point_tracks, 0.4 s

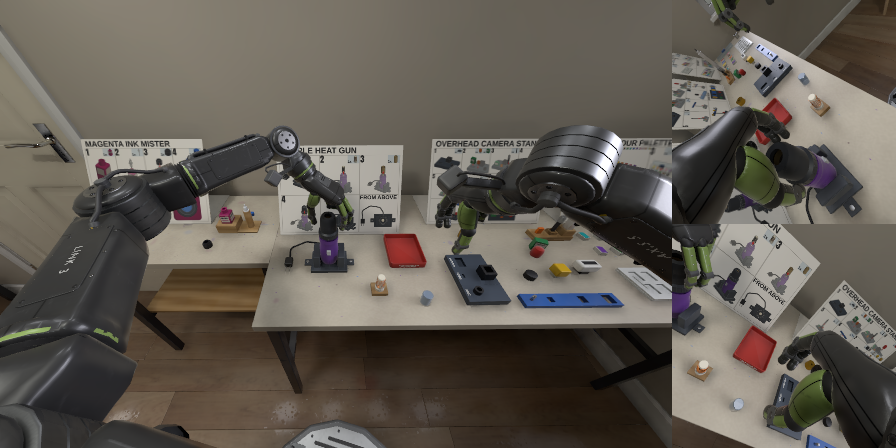R 224 20 439, 0 75 66, 2 -66 75, 56, tips 15 11 124, 23 82 125, 6 82 125, -10 40 66, -22 39 60. L -20 -5 593, 0 75 66, -98 -13 15, 62, tips 15 -8 124, 24 -85 126, 6 -85 125, -10 -40 66, -21 -39 60. Base. Camera 553, 0 -76 -66
0: (474.2, 179.4, 0.360)
1: (456.6, 247.6, 0.410)
2: (442.7, 220.7, 0.467)
3: (0.015, 0.011, 0.124)
4: (0.023, 0.082, 0.125)
5: (0.006, 0.082, 0.125)
6: (-0.010, 0.040, 0.066)
7: (-0.022, 0.039, 0.060)
10: (326.2, 181.5, 0.514)
11: (312.6, 219.3, 0.599)
12: (342.7, 223.2, 0.586)
13: (0.015, -0.008, 0.124)
14: (0.024, -0.085, 0.126)
15: (0.006, -0.085, 0.125)
16: (-0.010, -0.040, 0.066)
17: (-0.021, -0.039, 0.060)
base: (0.000, 0.000, 0.000)

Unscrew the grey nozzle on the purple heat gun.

0: (474.4, 179.4, 0.360)
1: (456.7, 247.6, 0.410)
2: (442.8, 220.7, 0.467)
4: (0.023, 0.083, 0.125)
7: (-0.021, 0.039, 0.060)
10: (326.6, 181.5, 0.514)
11: (316.7, 219.9, 0.597)
12: (338.4, 222.6, 0.589)
13: (0.015, -0.021, 0.124)
14: (0.024, -0.073, 0.126)
15: (0.006, -0.073, 0.125)
16: (-0.010, -0.040, 0.065)
